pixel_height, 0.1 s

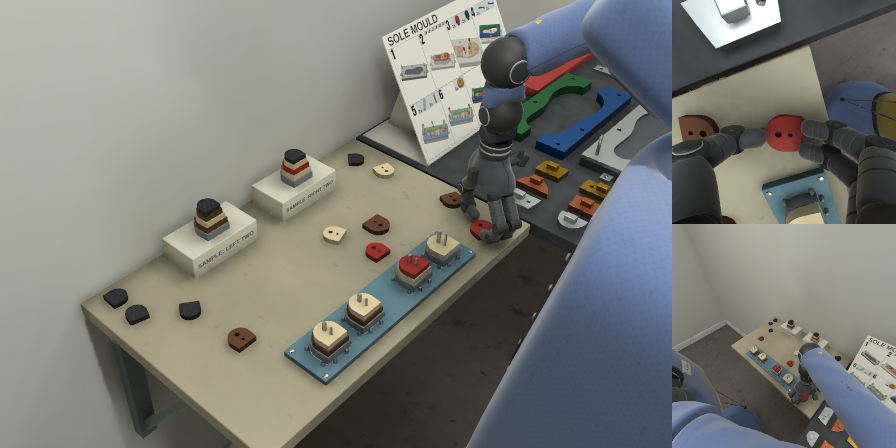R 303 956 1176, 0 100 -1, 42 -1 -91, 38, tips 0 -32 159, 15 29 160, -15 29 161. Base. Camera 967, 1 63 78, 100 -1 0

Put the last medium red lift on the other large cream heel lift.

R481226011500500500484t500503499i500497499m500496498 B500500500
